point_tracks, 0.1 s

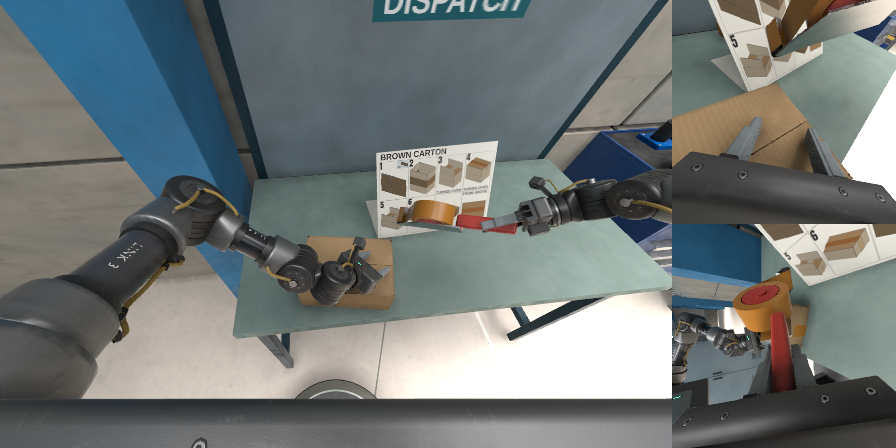R 381 7 624, -84 28 46, 53 24 82, 22. L 113 111 705, 60 -9 80, 69 57 -45, 60. Base. Head 0 52. Camera 1589, 0 -62 -78
0: (544.6, 211.5, 0.569)
1: (485.6, 223.7, 0.607)
2: (486.1, 227.6, 0.641)
10: (351.9, 272.1, 0.609)
11: (385.7, 271.0, 0.687)
12: (364.3, 253.0, 0.723)
base: (0.000, 0.000, 0.000)
head: (0.000, 0.899)

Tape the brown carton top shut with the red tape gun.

0: (527.7, 194.1, 0.572)
1: (472.7, 212.7, 0.607)
2: (473.1, 215.8, 0.623)
10: (351.8, 273.2, 0.616)
11: (384.8, 272.9, 0.694)
12: (363.8, 254.9, 0.731)
